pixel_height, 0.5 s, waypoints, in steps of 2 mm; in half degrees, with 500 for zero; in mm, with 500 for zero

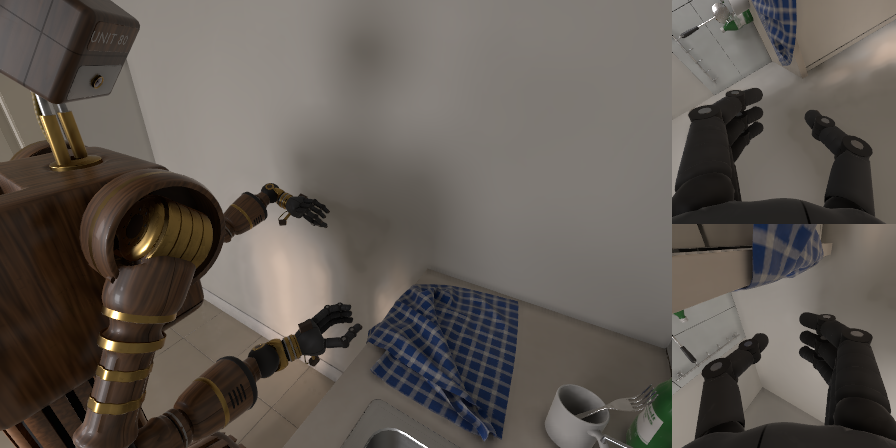R 25 605 631, 91 -12 40, -40 3 91, 36, tips 0 -28 145, 23 26 147, 0 26 147, -23 25 147. L -59 507 1033, 84 28 -46, 4 82 57, 49, tips 0 34 145, 23 -32 147, 0 -32 147, -23 -33 147. Camera 1569, -1 45 89, 100 2 0

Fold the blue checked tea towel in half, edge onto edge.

R342346444521492486501t500500500i500500500m500500500r500500500 L322221528500500500501t500500500i500500500m500500500r500500500
